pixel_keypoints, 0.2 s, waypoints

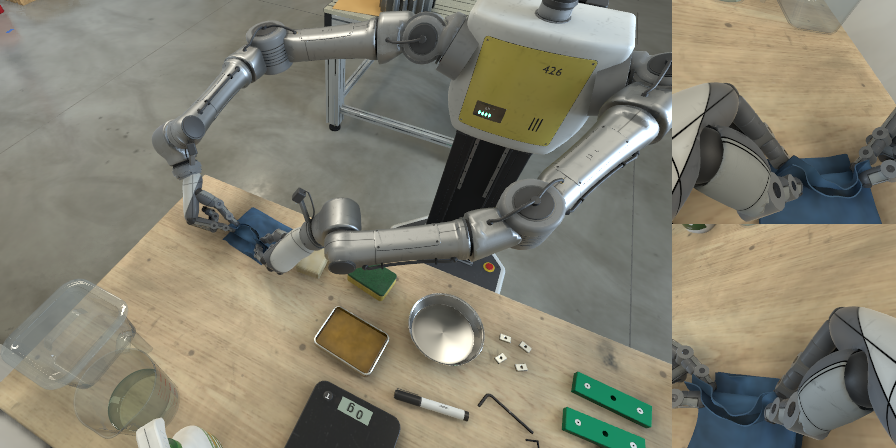R -252 4 893, 79 49 38, -48 87 -13, 0, tips 17 42 135, 19 55 136, 7 48 68, -11 47 60. L -170 47 862, -55 -13 83, 54 -81 23, 0, tips 17 -43 133, 18 -57 134, 7 -48 68, -11 -46 60. Camera 759, 1 -60 -80

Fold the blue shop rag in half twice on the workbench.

R348465502t504535483i506466480m500499500r500500500 L447546502428525502422535502t503471486i505529484m500500500r500500500
